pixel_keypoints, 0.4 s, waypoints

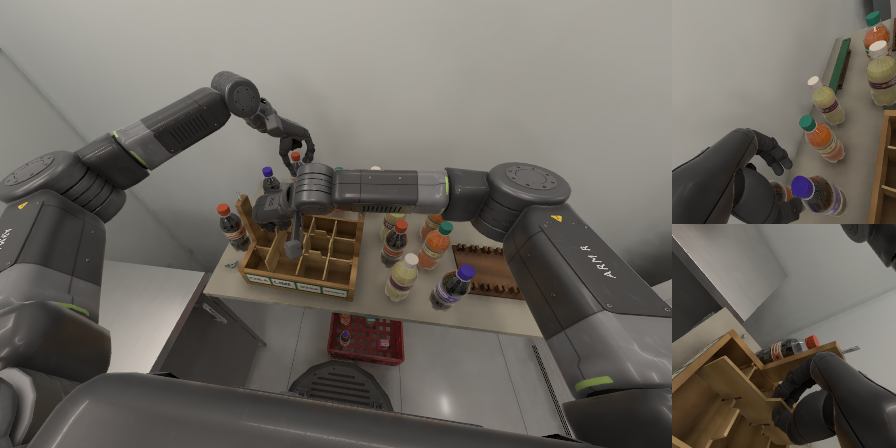R -145 7 559, -3 34 94, -99 -16 3, 0, tips 15 38 123, 24 52 125, 6 52 125, -10 43 56, -22 42 51. L -102 -168 616, 0 63 77, -77 50 -41, 34, tips 15 -22 124, 23 -71 125, 7 -71 125, -10 -40 66, -21 -39 60. Head 7 50. Camera 1486, 0 -64 -77

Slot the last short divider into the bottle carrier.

R431479521t500513495i498494498m500493497r500500500l500500500 L456343500453415497471401503t500500500i500500500m500500500r500500500l500500500
